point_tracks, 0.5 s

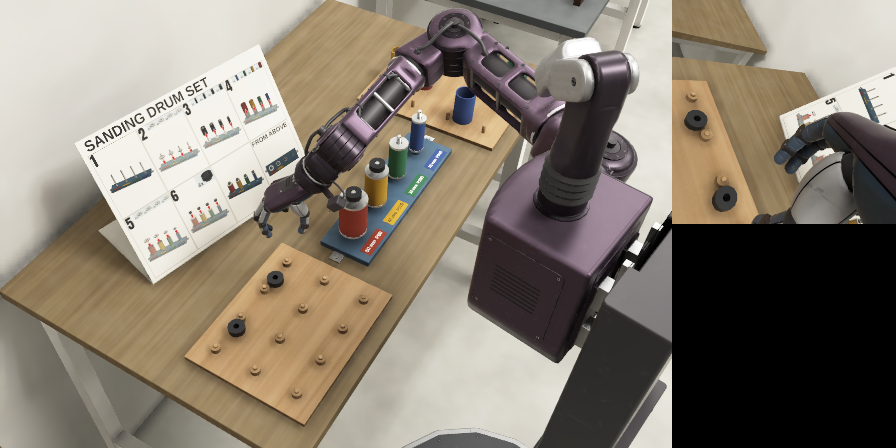R -89 9 1270, 1 66 75, -100 2 0, 43, tips 12 11 104, 20 67 105, 6 67 105, -8 33 55, -18 33 50. Base. Camera 1107, 0 -67 -74
0: (279.3, 179.0, 1.180)
1: (302.2, 227.7, 1.270)
2: (265.7, 228.4, 1.270)
3: (0.012, 0.011, 0.104)
4: (0.020, 0.067, 0.105)
5: (0.006, 0.067, 0.105)
6: (-0.008, 0.033, 0.055)
7: (-0.018, 0.033, 0.050)
base: (0.000, 0.000, 0.000)

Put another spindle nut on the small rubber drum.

0: (230.7, 230.1, 1.139)
1: (257.4, 273.7, 1.233)
2: (219.7, 280.7, 1.224)
3: (0.012, 0.010, 0.105)
4: (0.021, 0.067, 0.105)
6: (-0.008, 0.033, 0.054)
